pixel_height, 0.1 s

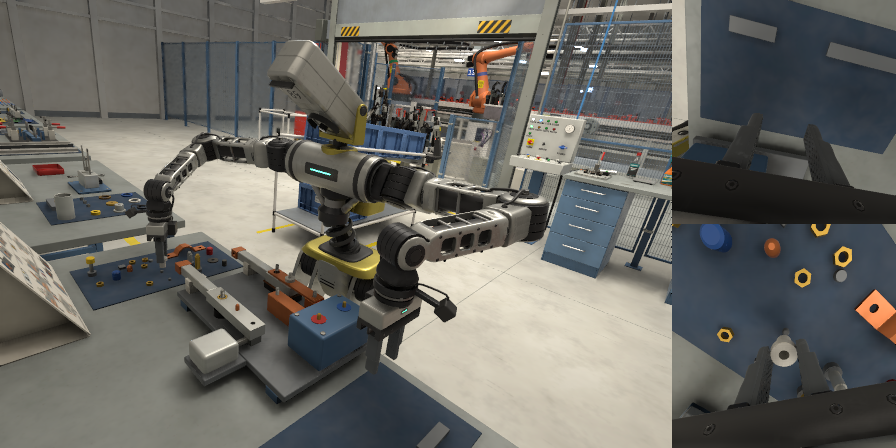R -480 531 1027, 0 100 0, -18 0 98, 27. L 123 421 515, 0 100 0, -70 0 -71, 45. Base. Camera 588, 3 34 94, 99 -10 0

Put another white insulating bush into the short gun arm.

R169248087500500500473 L381357168500500500500
